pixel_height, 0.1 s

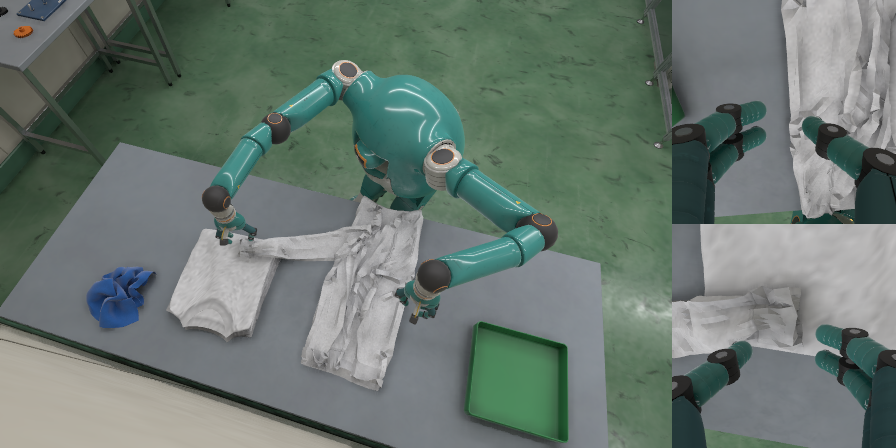R -301 1090 531, 5 100 0, -100 5 3, 50, tips 0 -34 145, 12 33 146, -12 33 146. L 222 1016 289, 0 100 0, -89 0 45, 28, tips 0 23 146, 12 -22 147, -12 -22 147. Base. Camera 1218, 1 88 47, 100 -1 0

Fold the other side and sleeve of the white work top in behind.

R239237127500500500501t500500500i500500500m500499500 L413305202500500500501t500500500i500500500m500500500
